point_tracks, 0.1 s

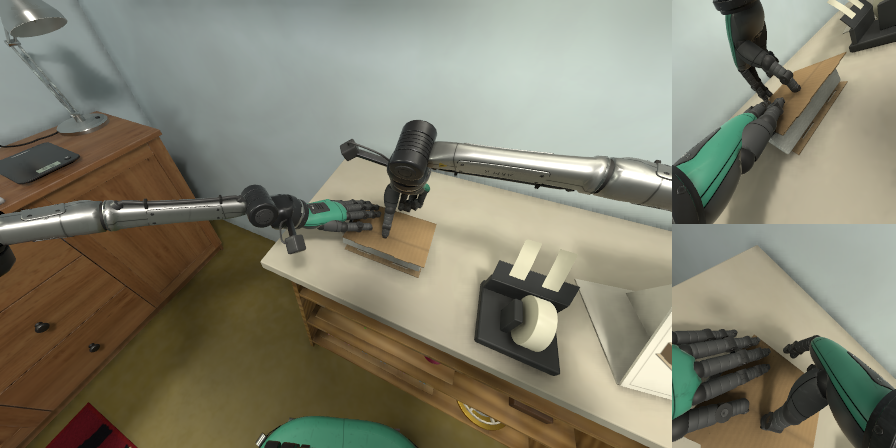R 125 -13 544, -6 78 62, 40 -55 73, 96, tips 16 -8 123, 24 105 124, 6 106 125, -10 40 66, -22 40 59. L 16 40 570, 29 61 74, -83 54 -13, 32, tips 56 -104 74, 26 -145 95, 4 -156 98, -18 -148 94, -39 -121 88. Base. Camera 455, -1 -67 -74
0: (403.5, 167.6, 0.469)
1: (384.6, 232.3, 0.502)
2: (396.7, 204.2, 0.586)
3: (0.016, -0.008, 0.123)
4: (0.024, 0.105, 0.124)
5: (0.006, 0.106, 0.125)
6: (-0.010, 0.040, 0.066)
7: (-0.022, 0.040, 0.059)
10: (325.7, 205.9, 0.481)
11: (332.4, 246.2, 0.566)
12: (350.9, 233.9, 0.573)
13: (0.056, -0.104, 0.074)
14: (0.026, -0.145, 0.095)
15: (0.004, -0.156, 0.098)
16: (-0.018, -0.148, 0.094)
17: (-0.039, -0.121, 0.088)
base: (0.000, 0.000, 0.000)

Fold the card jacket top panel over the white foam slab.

0: (403.9, 171.3, 0.459)
1: (384.3, 236.8, 0.493)
2: (397.3, 207.4, 0.576)
3: (0.016, -0.011, 0.123)
4: (0.024, 0.106, 0.124)
5: (0.006, 0.107, 0.125)
6: (-0.010, 0.040, 0.065)
10: (324.7, 209.9, 0.482)
11: (330.9, 249.9, 0.566)
12: (348.8, 238.5, 0.573)
14: (0.027, -0.144, 0.096)
15: (0.005, -0.153, 0.102)
16: (-0.018, -0.144, 0.098)
17: (-0.040, -0.123, 0.085)
